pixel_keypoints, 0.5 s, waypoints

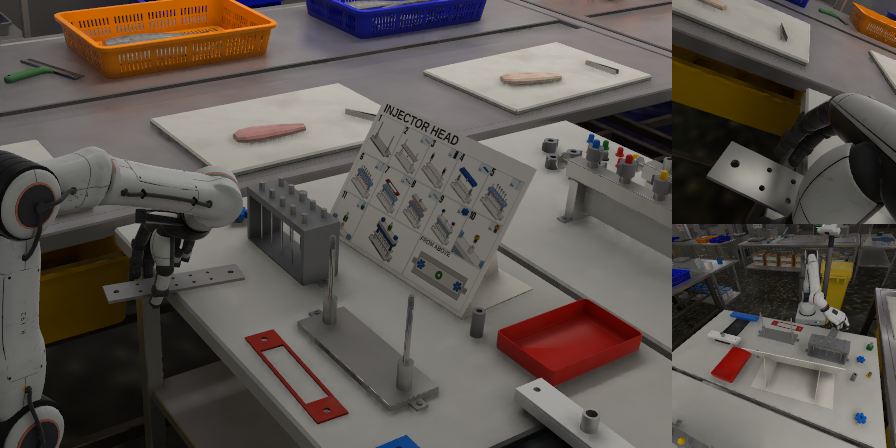R -349 111 1814, -29 87 40, -40 -49 78, 75, tips 22 18 176, 34 114 178, 9 115 178, -14 57 94, -30 56 84. Base. Camera 1811, 4 -89 -46

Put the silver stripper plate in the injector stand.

R307507494315609500304573499t500500500i500499500m500500500r500500500l500500499 B500500500
